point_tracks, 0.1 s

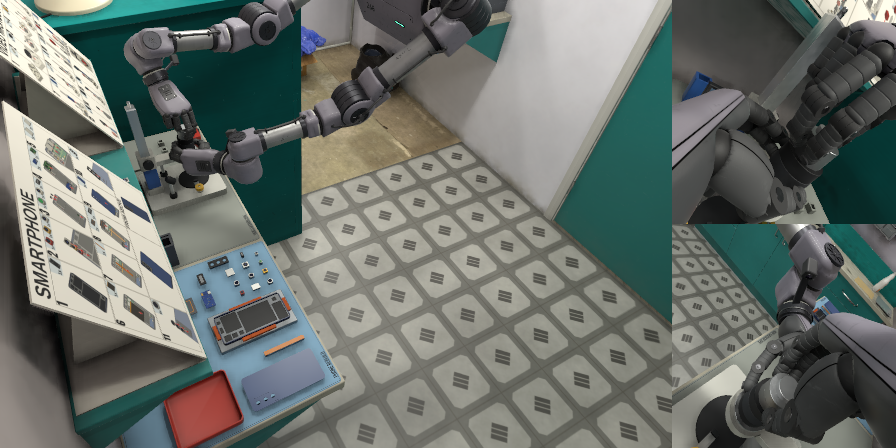R -420 -259 1313, -6 69 72, 73 52 -44, 32, tips 15 23 124, 23 71 125, 5 71 125, -11 40 66, -27 38 59. L -420 -225 1339, -48 -49 73, 88 -30 37, 37, tips 15 -21 124, 23 -74 125, 5 -74 125, -12 -43 56, -28 -40 51. Base. Camera 1857, 5 -68 -73
0: (175.0, 90.3, 1.226)
1: (177.3, 125.0, 1.324)
2: (188.5, 133.2, 1.301)
3: (0.015, 0.023, 0.124)
4: (0.023, 0.071, 0.125)
5: (0.005, 0.071, 0.125)
6: (-0.011, 0.040, 0.066)
7: (-0.027, 0.038, 0.059)
10: (197.4, 159.9, 1.251)
11: (195.9, 140.8, 1.349)
12: (175.7, 145.7, 1.328)
13: (0.015, -0.021, 0.124)
14: (0.023, -0.074, 0.125)
15: (0.005, -0.074, 0.125)
16: (-0.012, -0.043, 0.056)
17: (-0.028, -0.040, 0.051)
base: (0.000, 0.000, 0.000)

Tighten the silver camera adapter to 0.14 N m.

0: (175.4, 90.5, 1.226)
1: (179.2, 126.4, 1.321)
2: (187.2, 132.1, 1.305)
3: (0.015, 0.024, 0.124)
4: (0.023, 0.067, 0.125)
5: (0.005, 0.068, 0.125)
6: (-0.011, 0.040, 0.065)
10: (197.6, 159.9, 1.252)
11: (193.6, 141.4, 1.347)
12: (178.5, 145.1, 1.331)
13: (0.018, -0.052, 0.114)
14: (0.023, -0.061, 0.123)
15: (0.004, -0.058, 0.119)
